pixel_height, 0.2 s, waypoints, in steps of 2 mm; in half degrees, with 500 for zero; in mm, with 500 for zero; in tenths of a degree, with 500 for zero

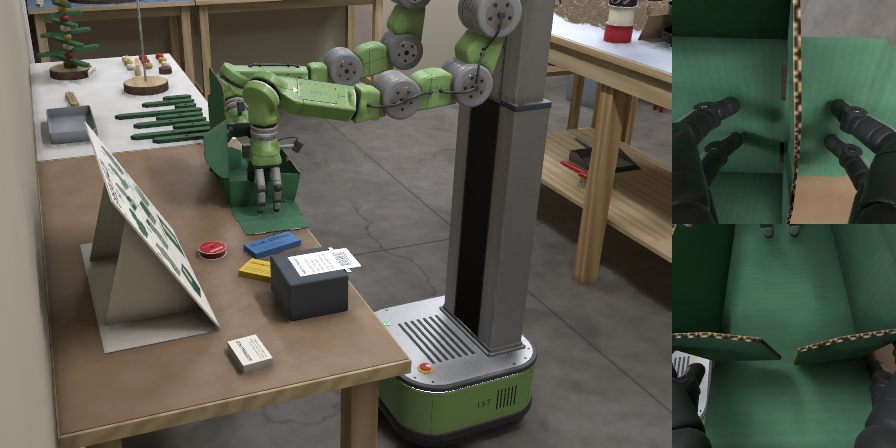R -228 712 1882, 19 68 -71, -96 -1 -28, 126, tips 18 -90 135, 18 92 136, -18 84 141, -18 -84 140. L -163 716 1664, -4 100 0, 30 1 -96, 77, tips 19 47 147, 18 -46 146, -18 -47 147, -18 47 147. Base. Camera 1574, 0 42 91, 100 -1 0

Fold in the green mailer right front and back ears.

R244161432500499500500t501505503i500492503m500493502r500505501 L264203422501499501502t499500500i500499501m500500500r500499500 B500500500
